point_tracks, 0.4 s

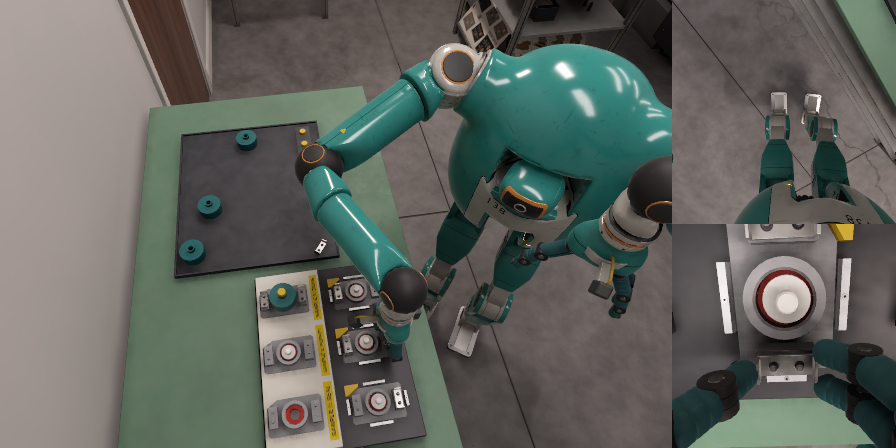R 102 226 877, -2 53 85, -18 -84 52, 32, tips 0 -24 146, 12 25 146, -12 25 146. L 353 88 665, 0 53 85, -87 -42 26, 126, tips 0 75 145, 12 -74 147, -12 -74 147. Base. Camera 916, 1 -53 -85
0: (393.6, 315.0, 0.775)
1: (389.0, 348.6, 0.863)
2: (382.8, 323.6, 0.890)
3: (0.000, -0.024, 0.146)
4: (0.012, 0.025, 0.146)
5: (-0.012, 0.025, 0.146)
10: (609.5, 241.9, 0.564)
11: (520.1, 260.0, 0.684)
12: (617.2, 303.3, 0.647)
13: (0.000, 0.075, 0.145)
14: (0.012, -0.074, 0.147)
15: (-0.012, -0.074, 0.147)
base: (0.000, 0.000, 0.000)

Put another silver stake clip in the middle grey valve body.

0: (393.5, 315.0, 0.775)
1: (389.3, 350.0, 0.862)
2: (382.5, 322.3, 0.891)
3: (0.000, -0.027, 0.146)
4: (0.012, 0.028, 0.147)
5: (-0.012, 0.028, 0.147)
